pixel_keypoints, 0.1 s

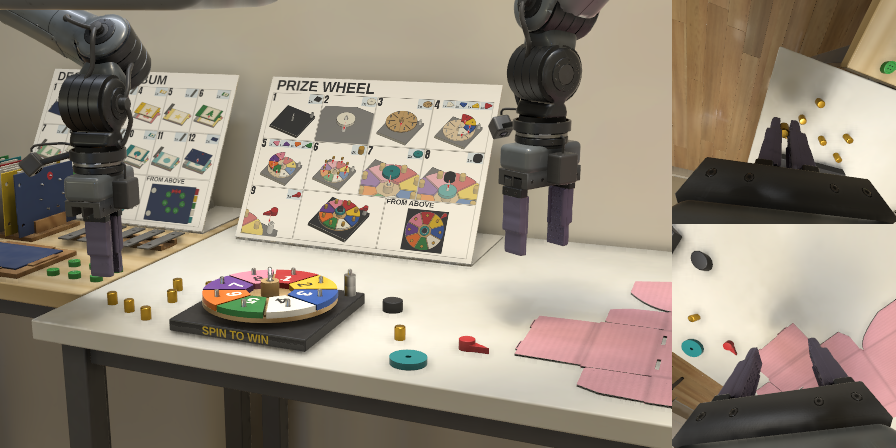R 253 19 1181, 1 97 24, 81 -15 56, 66. L -296 52 1212, 2 97 24, 27 -23 93, 13. Base. Camera 421, -1 -97 -24

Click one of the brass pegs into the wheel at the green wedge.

R703380500 L310418480319554476311560485 B500500500
